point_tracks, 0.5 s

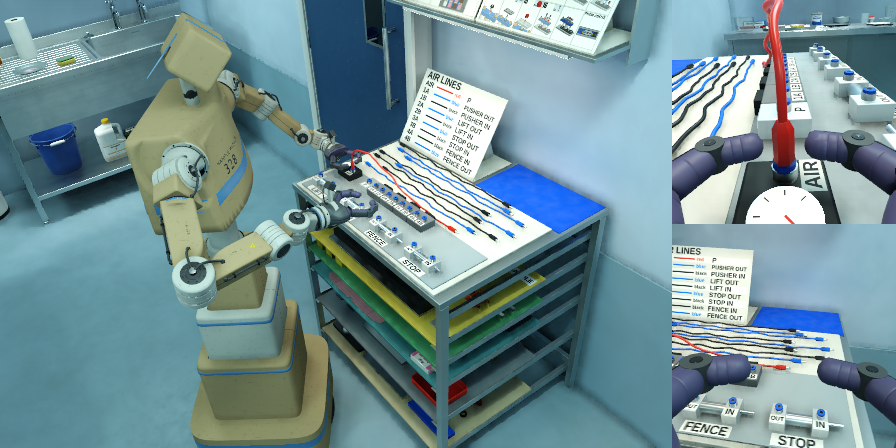R 82 -68 1554, 77 -32 55, 64 39 -66, 40, tips 0 -28 130, 0 28 131. L 61 -212 2154, 54 49 -69, -84 38 -38, 25, tips 0 21 130, 0 -20 131. Base. Camera 1157, -10 -81 -58
0: (330.9, 211.5, 1.489)
1: (359.0, 192.9, 1.574)
2: (374.4, 201.3, 1.535)
3: (0.000, -0.028, 0.130)
4: (0.000, 0.028, 0.131)
10: (334.1, 150.5, 2.237)
11: (346.8, 166.2, 2.146)
12: (357.0, 162.0, 2.163)
13: (0.000, 0.021, 0.130)
14: (0.000, -0.020, 0.131)
base: (0.000, 0.000, 0.000)

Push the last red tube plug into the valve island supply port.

0: (330.8, 211.4, 1.489)
1: (358.9, 192.7, 1.574)
2: (374.4, 201.2, 1.535)
10: (327.8, 137.4, 2.238)
11: (338.6, 153.3, 2.145)
12: (352.3, 147.8, 2.167)
13: (0.000, 0.029, 0.130)
14: (0.000, -0.028, 0.131)
